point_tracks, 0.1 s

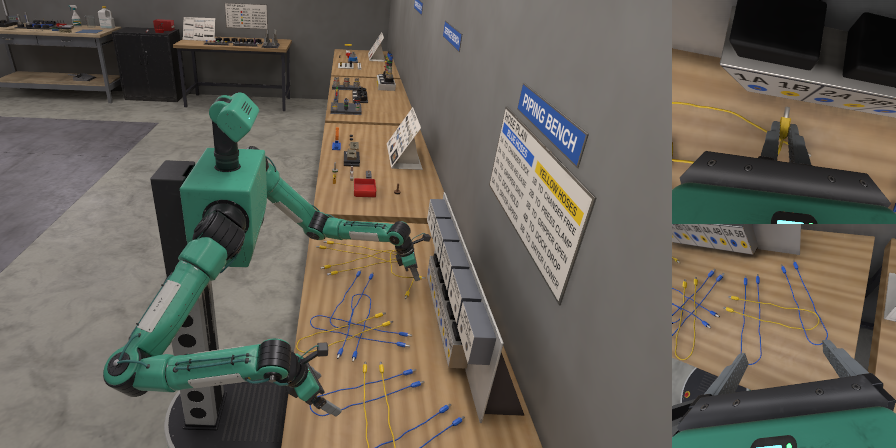R -26 419 1215, 53 57 63, 43 46 -78, 110. L 314 203 1909, 39 81 45, -2 49 -87, 14. Base. Camera 1184, 3 -87 -50
0: (296.4, 373.5, 1.140)
1: (314.1, 373.4, 1.266)
2: (335.6, 411.7, 1.165)
10: (405.5, 251.0, 1.855)
11: (415.9, 277.6, 1.894)
12: (414.9, 272.5, 1.924)
base: (0.000, 0.000, 0.000)

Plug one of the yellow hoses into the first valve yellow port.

0: (296.2, 373.5, 1.140)
1: (314.0, 373.4, 1.266)
2: (335.4, 411.6, 1.165)
10: (406.9, 251.5, 1.857)
11: (417.2, 277.0, 1.901)
12: (416.5, 273.9, 1.919)
